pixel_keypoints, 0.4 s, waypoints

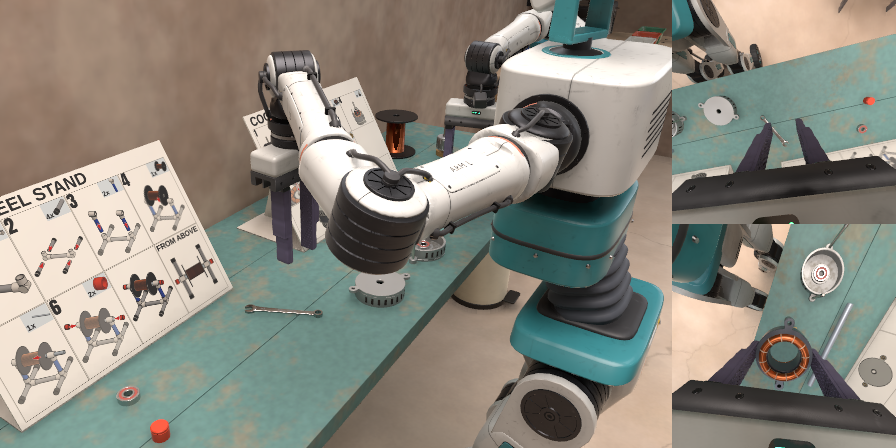R 297 -104 1317, 0 89 46, -93 -16 32, 92. L -59 35 902, 0 89 45, -61 36 -71, 44. Base. Camera 618, 0 -89 -45

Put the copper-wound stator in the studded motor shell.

R618347444636437444589424449 L458423500446545500474521500 B500500500
